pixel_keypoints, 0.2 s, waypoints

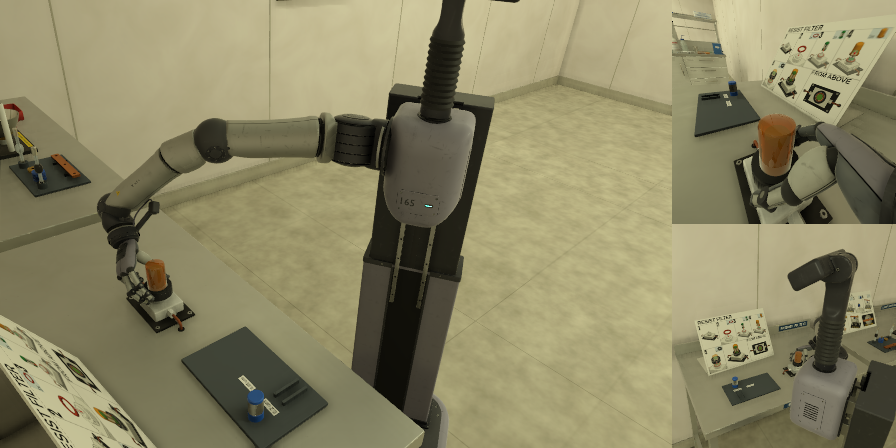R -383 133 1119, 63 72 30, -17 50 -85, 68, tips 13 -1 105, 20 79 105, 5 80 105, -8 33 55. Base. Camera 776, 7 -85 -52

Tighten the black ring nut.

R278534499330575499311612499t500500500i500500500m500500500r500500500 B500500500
